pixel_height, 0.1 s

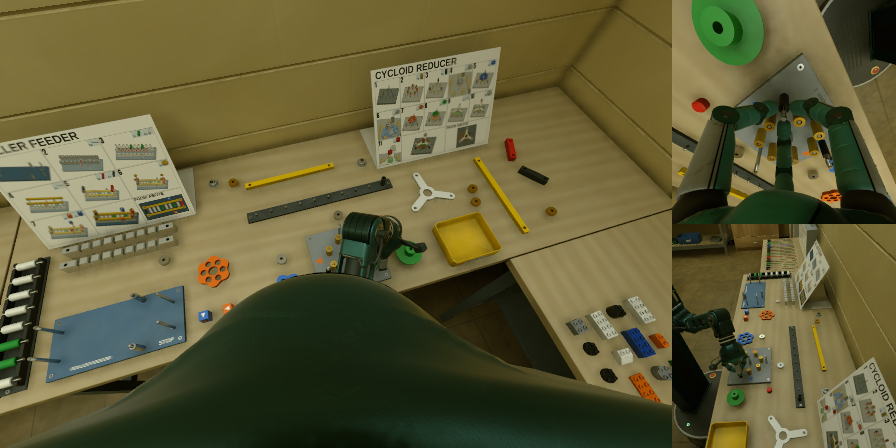R 105 726 302, 0 100 1, -77 0 -63, 19, tips 0 -18 152, 15 9 152, -16 9 152. Base. Camera 792, 0 88 48, 100 0 0

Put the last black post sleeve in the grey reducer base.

R378243106500500500501t500499501i501500500m499500500 B500500500
